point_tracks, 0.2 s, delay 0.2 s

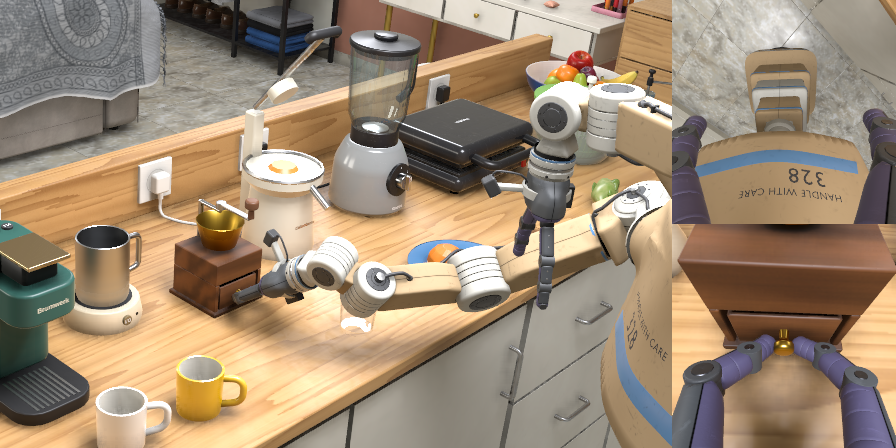R -159 123 1964, -65 25 71, 66 -27 70, 12, tips 0 -15 146, 0 14 146. L 268 66 1542, -9 90 43, -6 -44 90, 126, tips 0 75 146, 0 -74 147. Camera 1009, 10 -90 -43
0: (286.9, 278.0, 1.878)
1: (237.7, 295.8, 1.953)
2: (250.7, 290.2, 1.975)
3: (0.000, -0.015, 0.146)
4: (0.000, 0.014, 0.146)
10: (545.0, 191.5, 1.490)
11: (518.7, 246.6, 1.608)
12: (541.8, 297.1, 1.477)
13: (0.000, 0.075, 0.146)
14: (0.000, -0.074, 0.147)

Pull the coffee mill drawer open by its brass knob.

0: (289.4, 278.8, 1.875)
1: (242.5, 295.5, 1.954)
2: (250.7, 291.9, 1.968)
3: (0.000, 0.000, 0.140)
4: (0.000, -0.004, 0.138)
10: (545.5, 191.5, 1.490)
11: (519.1, 246.5, 1.608)
12: (542.2, 297.1, 1.477)
